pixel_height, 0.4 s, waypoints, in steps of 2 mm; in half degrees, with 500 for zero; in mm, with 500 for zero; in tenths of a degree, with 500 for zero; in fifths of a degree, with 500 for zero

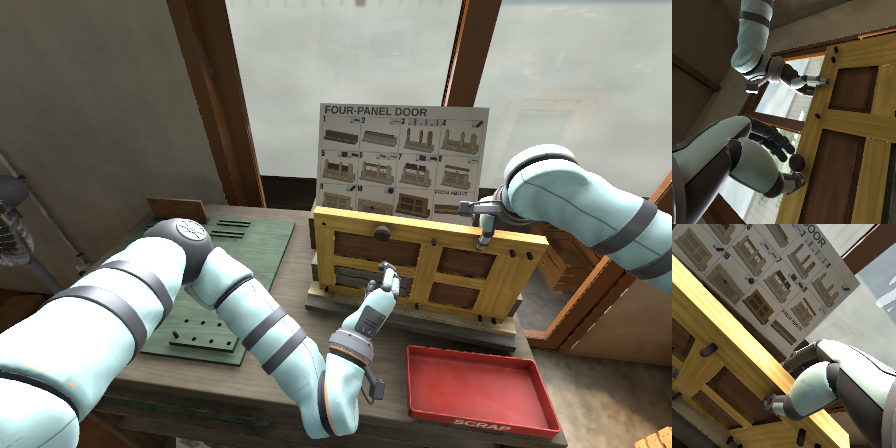R 260 366 407, 0 100 0, 25 0 97, 17, tips 14 22 105, 20 52 105, 6 52 105. L 68 394 338, 10 24 97, -54 83 -15, 23, tips 12 -22 104, 20 -57 106, 6 -57 106. Base. Head 14 36. Camera 1459, -1 63 78, 100 1 0

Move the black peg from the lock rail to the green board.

R479238547500500500486t502518495i498491497m499492497 L431265543528516511501t500500500m500500500 B500499500
